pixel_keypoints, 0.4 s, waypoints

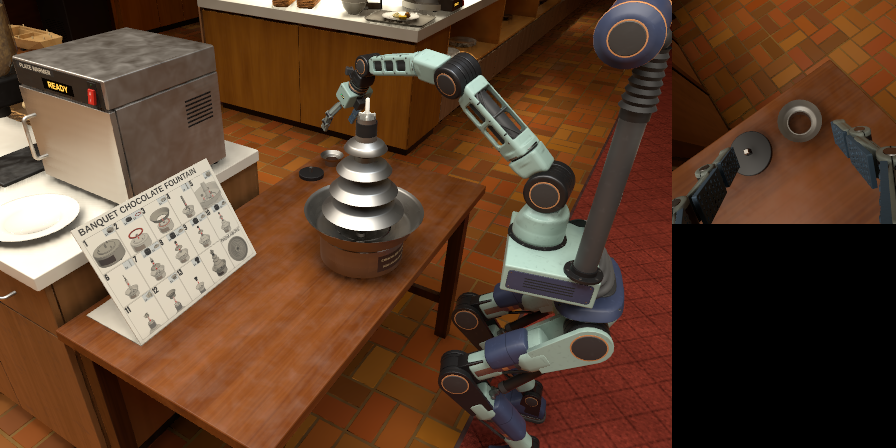R 10 -348 1875, -33 46 82, 81 -31 50, 102. Base. Camera 923, 1 -84 -54

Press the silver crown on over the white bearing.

R507354569482390567509378565
